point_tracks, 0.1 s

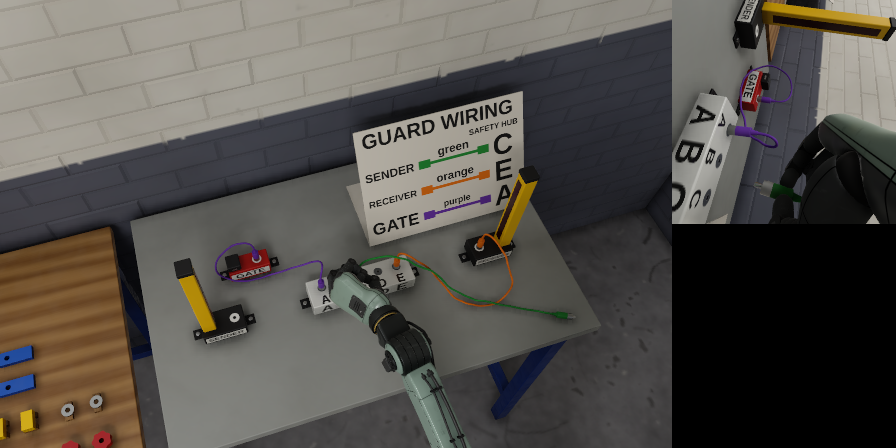R 47 103 1398, 15 -50 85, -95 -30 -1, 1, tips 22 41 128, 25 68 131, 8 54 75, -13 52 68. Base. Camera 1376, -1 -53 -85
0: (349.1, 303.2, 1.295)
1: (360.8, 271.4, 1.398)
2: (351.7, 268.5, 1.398)
3: (0.022, 0.041, 0.128)
4: (0.025, 0.068, 0.131)
5: (0.008, 0.054, 0.075)
6: (-0.013, 0.052, 0.068)
base: (0.000, 0.000, 0.000)

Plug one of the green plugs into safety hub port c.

0: (348.5, 298.1, 1.336)
1: (361.9, 263.6, 1.431)
2: (353.2, 261.6, 1.432)
3: (0.024, 0.050, 0.124)
4: (0.026, 0.059, 0.126)
